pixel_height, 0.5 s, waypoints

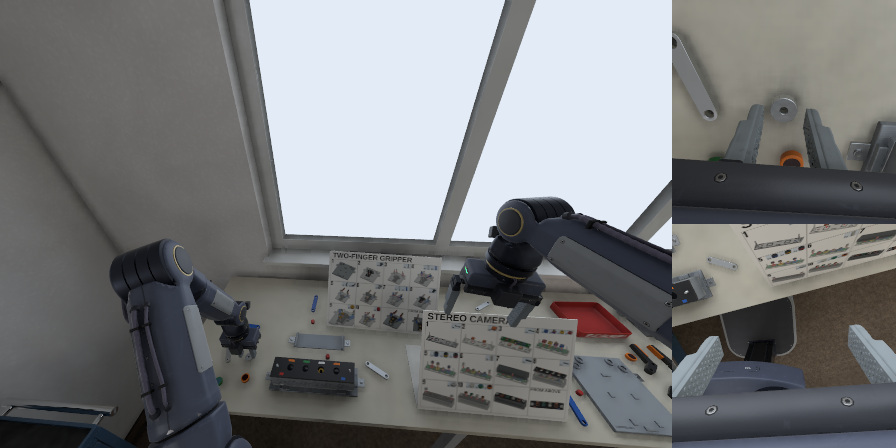R 293 402 280, 0 100 0, 97 0 -24, 110. L -304 794 396, 0 100 -1, 100 0 -7, 35. Base. Camera 831, 0 55 83, 100 0 0

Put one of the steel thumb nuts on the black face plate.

R479312428 L248356015500500500465 B500500500
